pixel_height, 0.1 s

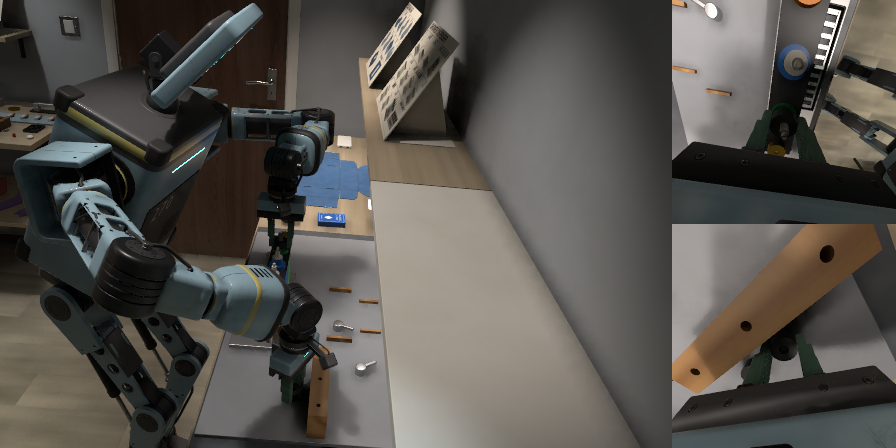R -20 805 792, 0 100 0, -47 0 -88, 33. L -81 665 1144, 1 100 1, -100 1 7, 33. Base. Camera 831, 4 47 88, 100 -8 0

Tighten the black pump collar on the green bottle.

R292389026500500500467 L280240166500500500515 B500500500
